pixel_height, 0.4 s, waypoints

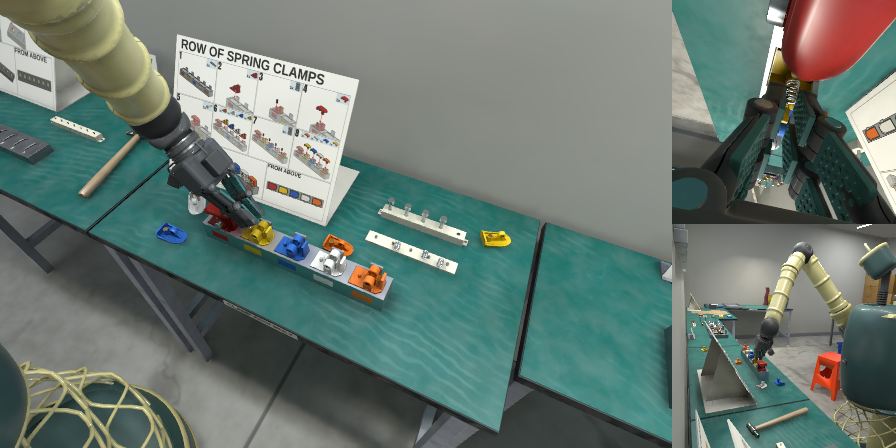R -159 540 468, 58 77 -28, 44 0 90, 10. Base. Camera 637, 1 77 64, 100 -1 0

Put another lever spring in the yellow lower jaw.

R248217088500500500496 B500500500
